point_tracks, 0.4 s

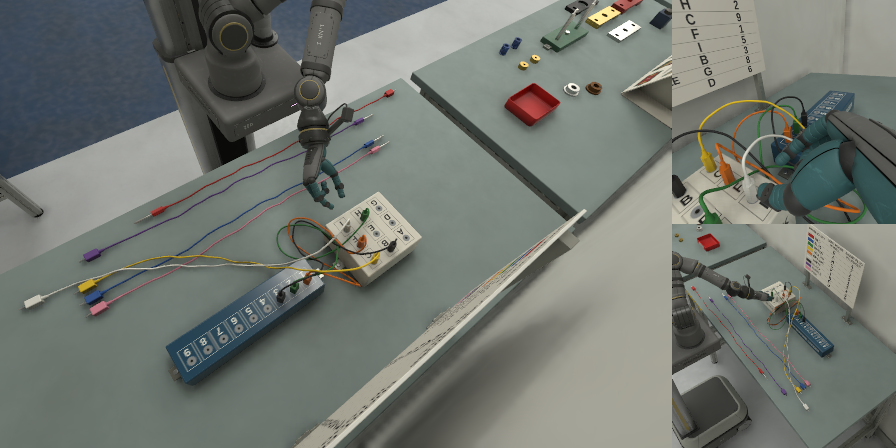R -2 -52 727, 56 75 35, -60 66 -46, 13, tips 13 22 104, 12 58 105, 5 36 62. Base. Camera 747, 10 -48 -87
0: (299.5, 150.3, 0.685)
1: (338.7, 193.1, 0.734)
2: (329.3, 203.0, 0.720)
3: (0.013, 0.022, 0.104)
4: (0.012, 0.058, 0.105)
5: (0.005, 0.036, 0.062)
base: (0.000, 0.000, 0.000)

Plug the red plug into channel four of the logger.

0: (307.7, 138.5, 0.688)
1: (340.9, 185.6, 0.741)
2: (329.9, 194.2, 0.728)
3: (0.014, 0.022, 0.104)
4: (0.013, 0.058, 0.105)
5: (0.005, 0.037, 0.062)
